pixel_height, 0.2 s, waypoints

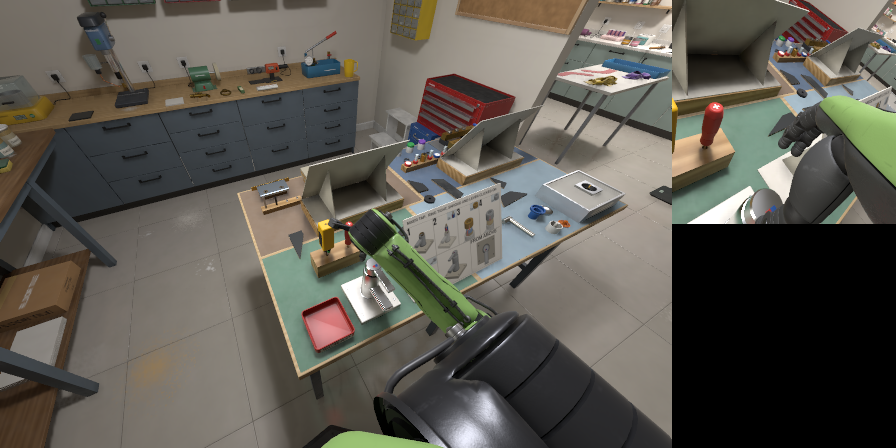R 94 539 440, -8 99 11, 52 -5 85, 71, tips 15 4 124, 24 90 126, 6 90 125, -10 40 66. Base. Head -33 46. Camera 804, 0 72 70, 100 0 0

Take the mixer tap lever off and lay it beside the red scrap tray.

R374252234495517503500t500500500i500501500m500500500r500500500 B500500500 E501500
